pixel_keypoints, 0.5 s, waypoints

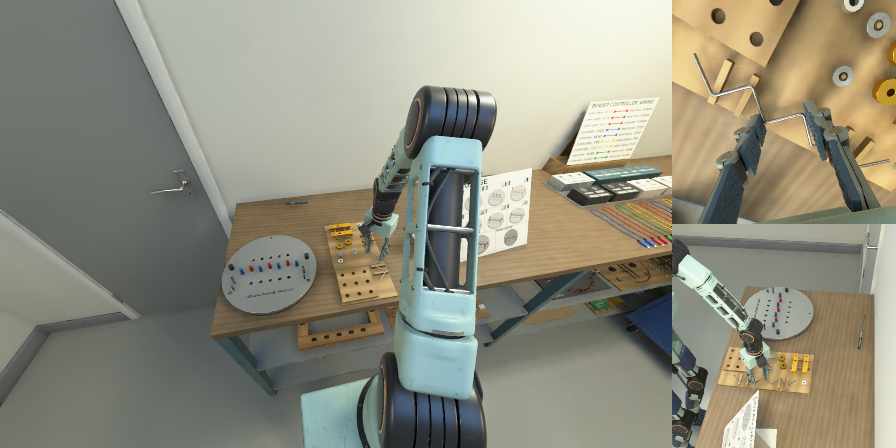R 146 102 851, 0 72 69, -83 -39 41, 47. Base. Camera 694, 0 -72 -69

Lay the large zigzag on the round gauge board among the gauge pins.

R539490452541532459528522455 B500500500
